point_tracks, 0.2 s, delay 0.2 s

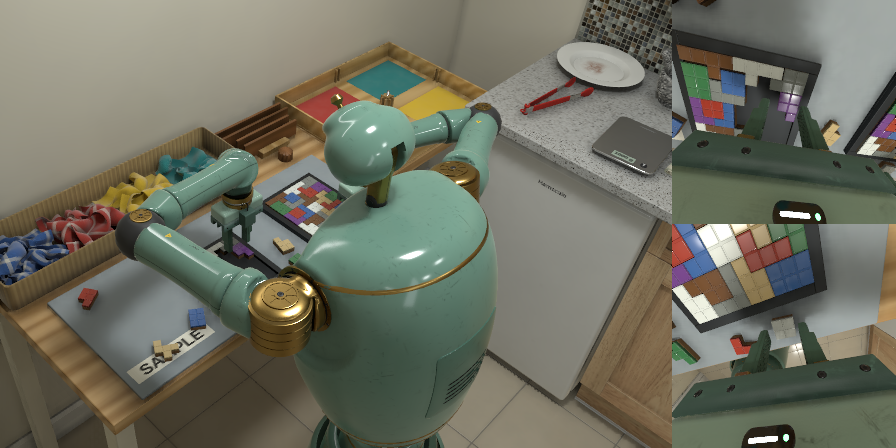R 51 -14 1777, -9 75 66, 73 -40 55, 40. L -224 39 1668, -9 74 66, 69 -43 58, 41. Base. Camera 1215, 9 -74 -67
0: (361.8, 178.0, 1.698)
1: (347.4, 222.1, 1.761)
2: (365.2, 212.3, 1.793)
10: (236.1, 199.6, 1.589)
11: (246.4, 234.2, 1.686)
12: (225.7, 246.2, 1.651)
base: (0.000, 0.000, 0.000)

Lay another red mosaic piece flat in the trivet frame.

0: (361.7, 178.0, 1.697)
1: (347.3, 222.1, 1.760)
2: (365.1, 212.3, 1.793)
10: (204.5, 202.4, 1.552)
11: (218.5, 239.2, 1.646)
12: (193.5, 248.3, 1.617)
